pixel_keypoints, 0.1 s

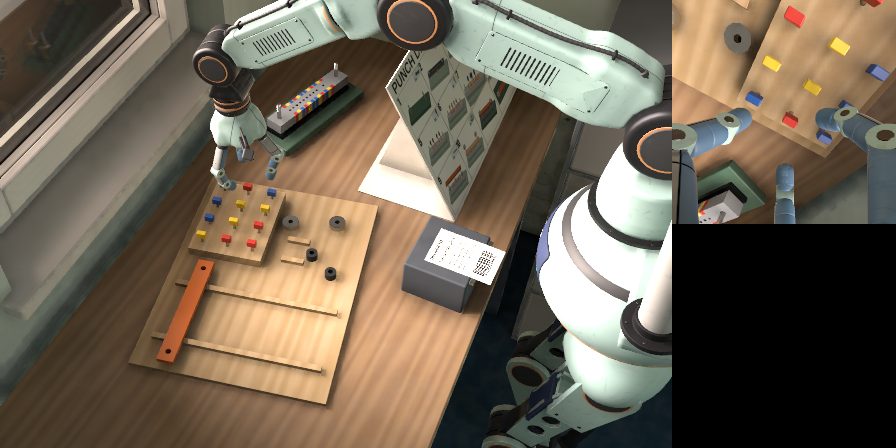R -157 -95 1494, 8 67 74, -97 -12 22, 64, tips 0 -40 146, 34 20 147, -34 20 146. Base. Camera 1149, 1 -66 -75

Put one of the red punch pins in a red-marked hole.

R402352501435431501394424500t500500500i499500500m500500500
